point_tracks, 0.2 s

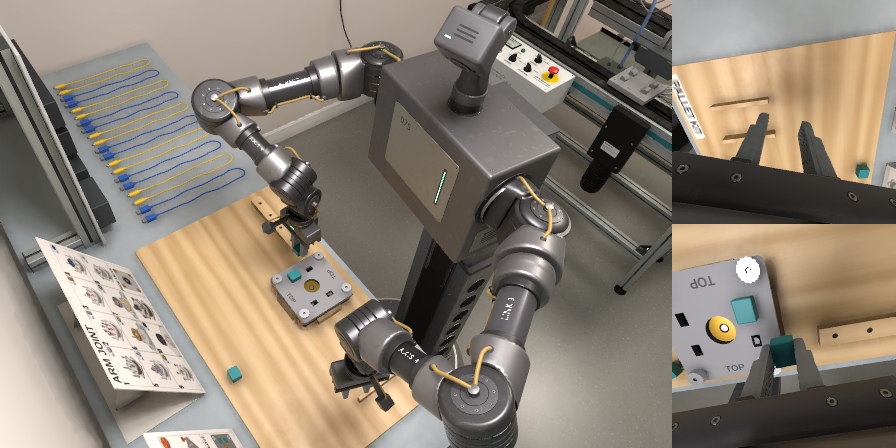R -94 62 1400, -6 61 79, -64 -63 44, 24. L 41 347 1125, -6 61 79, -96 18 -22, 35. Base. Camera 1250, 7 -62 -79
0: (299.4, 218.5, 1.305)
1: (304.0, 252.3, 1.391)
2: (293.8, 241.5, 1.410)
10: (360.1, 365.2, 1.030)
11: (341.8, 391.7, 1.119)
12: (366.9, 385.2, 1.131)
base: (0.000, 0.000, 0.000)

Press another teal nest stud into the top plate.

0: (308.7, 231.2, 1.302)
1: (309.8, 261.7, 1.392)
2: (305.1, 256.1, 1.402)
10: (360.3, 365.1, 1.030)
11: (341.9, 391.5, 1.119)
12: (367.0, 385.0, 1.131)
